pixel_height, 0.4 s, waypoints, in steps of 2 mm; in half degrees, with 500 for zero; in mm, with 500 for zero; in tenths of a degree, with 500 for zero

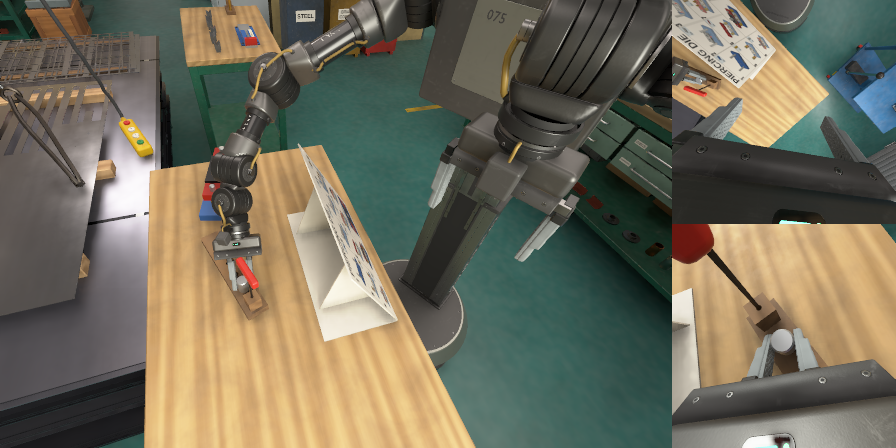R -186 743 432, 13 75 -65, -98 0 -19, 27. L 196 299 272, 0 100 0, 74 0 -67, 110. Base. Camera 1635, 5 76 65, 100 -6 0

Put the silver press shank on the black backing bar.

R242282448500500500473 B500500500
